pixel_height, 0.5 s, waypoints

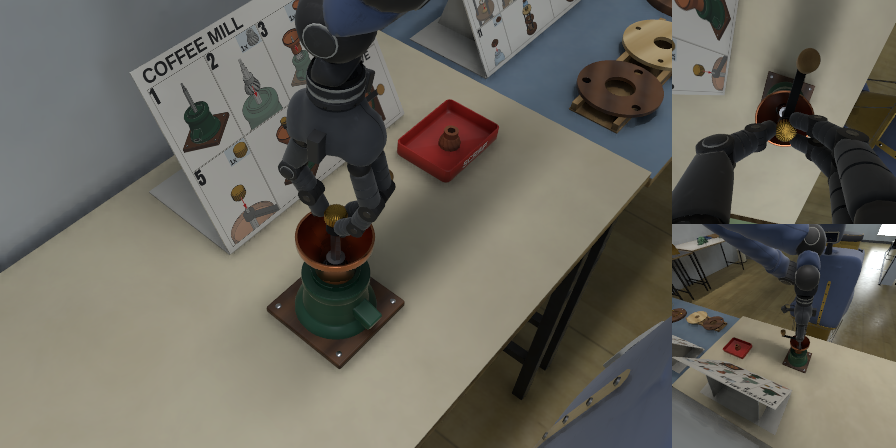R -1 659 572, -1 100 0, 88 1 -48, 16, tips 0 -21 177, 15 16 177, -15 19 177. Camera 873, 0 77 64, 100 0 0

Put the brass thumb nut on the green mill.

R336209212500578500485t500511495i500494498m500490496
